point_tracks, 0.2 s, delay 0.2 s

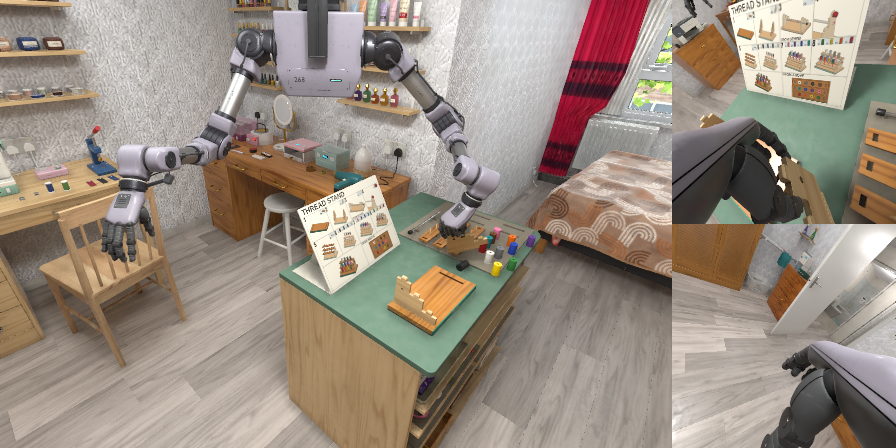R -513 53 905, -2 87 49, -5 49 -87, 96, tips 15 -12 123, 26 105 124, 5 106 125, -16 106 122, -40 102 103. L 406 35 1196, 26 72 64, 93 -36 3, 29, tips 14 -15 124, 23 -73 126, 5 -45 63, -12 -43 56, -28 -40 51. Base. Camera 1510, 2 -87 -49
0: (126.4, 202.0, 0.845)
1: (150.6, 231.8, 0.955)
2: (126.5, 256.0, 0.854)
3: (0.015, -0.012, 0.123)
4: (0.026, 0.105, 0.124)
5: (0.005, 0.106, 0.125)
6: (-0.016, 0.106, 0.122)
7: (-0.040, 0.102, 0.103)
10: (450.8, 207.1, 1.119)
11: (458.9, 230.6, 1.197)
12: (445.8, 235.7, 1.195)
13: (0.014, -0.015, 0.124)
14: (0.023, -0.073, 0.126)
15: (0.005, -0.045, 0.063)
16: (-0.012, -0.043, 0.056)
17: (-0.028, -0.040, 0.051)
base: (0.000, 0.000, 0.000)

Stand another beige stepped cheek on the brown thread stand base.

10: (448.0, 206.5, 1.112)
11: (453.5, 235.0, 1.176)
12: (443.4, 236.4, 1.181)
13: (0.016, -0.026, 0.123)
14: (0.022, -0.062, 0.124)
16: (-0.012, -0.043, 0.057)
